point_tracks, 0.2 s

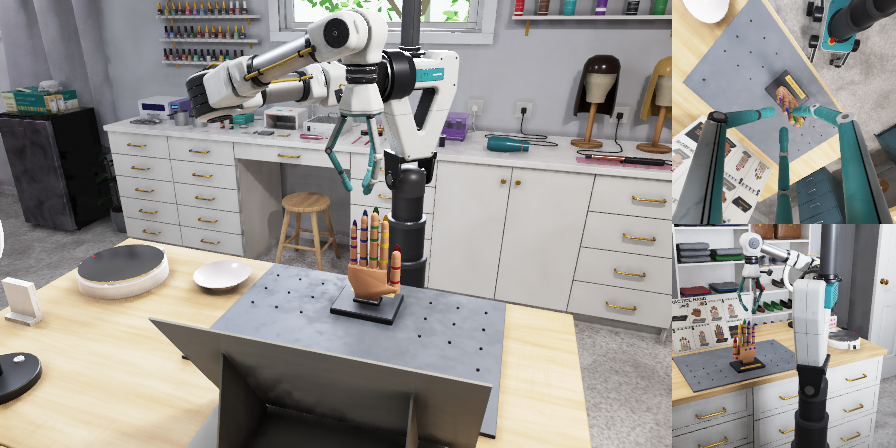R 49 -77 989, 1 93 37, 100 -1 -1, 30, tips 0 -21 200, 19 10 199, -19 11 200. Base. Camera 611, -1 -92 -40
0: (359.9, 125.9, 0.944)
1: (346.9, 185.3, 0.989)
2: (371.7, 185.1, 0.989)
3: (0.000, -0.021, 0.200)
4: (0.019, 0.010, 0.199)
5: (-0.019, 0.011, 0.200)
base: (0.000, 0.000, 0.000)

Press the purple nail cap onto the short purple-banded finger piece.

0: (373.7, 102.7, 0.937)
1: (356.0, 164.3, 0.977)
2: (388.2, 162.5, 0.988)
3: (0.000, -0.028, 0.199)
4: (0.025, 0.014, 0.200)
5: (-0.025, 0.014, 0.200)
base: (0.000, 0.000, -0.001)
